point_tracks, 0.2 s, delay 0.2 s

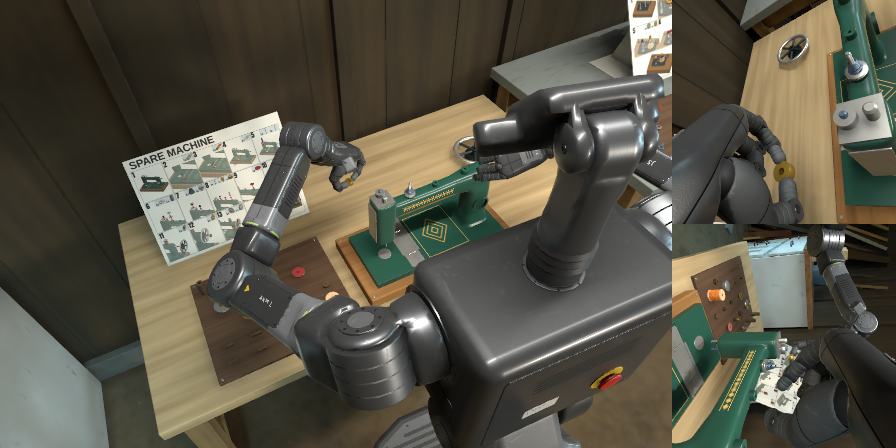R 321 -110 1074, -48 11 87, -79 37 -48, 10, tips 15 29 124, 15 64 125, 6 43 75, -10 40 66, -22 39 59. L 30 -94 1142, 8 65 76, -64 61 -46, 7, tips 18 -31 107, 18 -61 108, 7 -45 62, -10 -43 55, -22 -42 51. Base. Camera 1036, -8 -66 -75
0: (527.0, 160.6, 0.969)
1: (486.3, 170.4, 1.081)
2: (477.5, 174.7, 1.066)
3: (0.015, 0.029, 0.124)
4: (0.015, 0.064, 0.125)
5: (0.006, 0.043, 0.075)
6: (-0.010, 0.040, 0.066)
7: (-0.022, 0.039, 0.059)
10: (344.5, 142.9, 1.052)
11: (344.4, 186.1, 1.136)
12: (351.7, 179.4, 1.148)
13: (0.018, -0.031, 0.107)
14: (0.018, -0.061, 0.108)
15: (0.007, -0.045, 0.062)
16: (-0.010, -0.043, 0.055)
17: (-0.022, -0.042, 0.051)
base: (0.000, 0.000, 0.000)

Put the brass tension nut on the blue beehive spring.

0: (526.9, 160.6, 0.969)
1: (486.3, 170.3, 1.081)
2: (477.4, 174.7, 1.066)
3: (0.015, 0.030, 0.124)
4: (0.015, 0.065, 0.126)
6: (-0.010, 0.040, 0.065)
10: (364.9, 135.3, 1.032)
11: (363.9, 178.4, 1.120)
12: (369.5, 173.5, 1.128)
13: (0.017, -0.034, 0.105)
14: (0.019, -0.054, 0.105)
16: (-0.010, -0.044, 0.055)
17: (-0.021, -0.041, 0.051)
